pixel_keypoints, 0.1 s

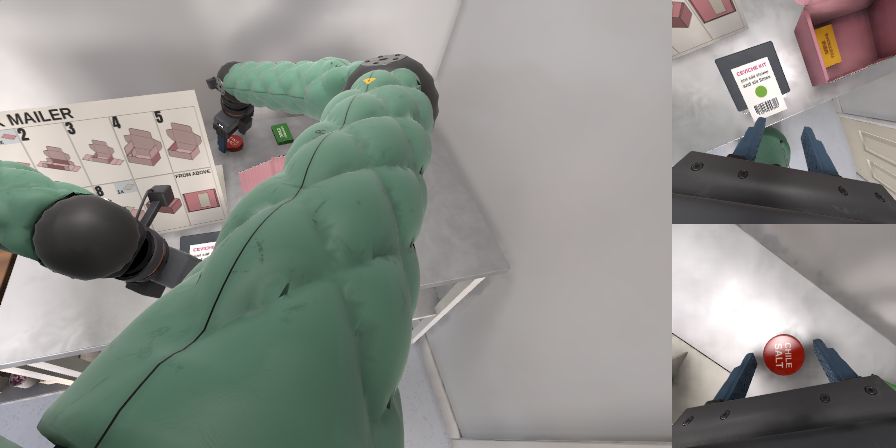R -295 -243 931, -32 40 86, 47 -72 51, 79. L -228 85 535, 14 34 93, 92 29 -24, 50. Base. Camera 689, 6 -54 -84

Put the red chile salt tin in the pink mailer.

R400332509390385518404365500 L312549500 B500500500
